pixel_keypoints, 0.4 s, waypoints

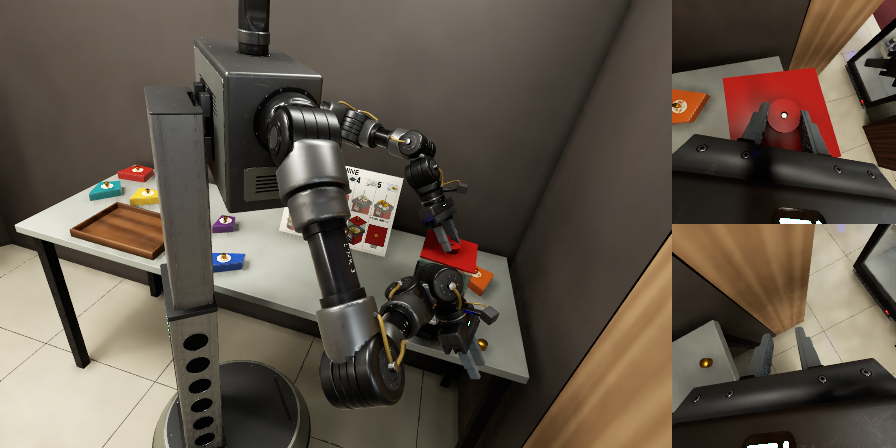R 299 304 825, 42 89 16, -52 39 -76, 32. L 312 55 1048, 39 92 5, -67 32 -67, 40. Base. Camera 841, 13 -84 -52

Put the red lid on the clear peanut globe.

R617639500 L596472505608536508616527501 B500500500
